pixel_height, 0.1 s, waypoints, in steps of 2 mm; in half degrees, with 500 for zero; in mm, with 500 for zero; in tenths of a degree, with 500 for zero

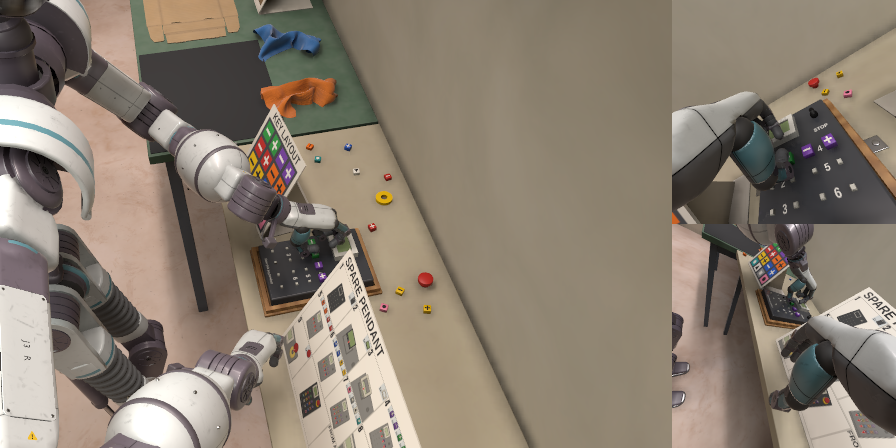R -137 1217 699, 2 100 6, 37 -6 93, 70, tips 21 13 153, 30 103 155, 6 104 155. L -10 1264 1066, 17 98 6, -93 18 -33, 9, tips 23 -38 131, 26 -81 135, 9 -54 93. Base. Camera 2094, 1 74 67, 100 -1 0

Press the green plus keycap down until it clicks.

R256376439500500501500t500500500i500500500m500500500 L327240430502500500507t502506504i500500500m500500499 B500500500
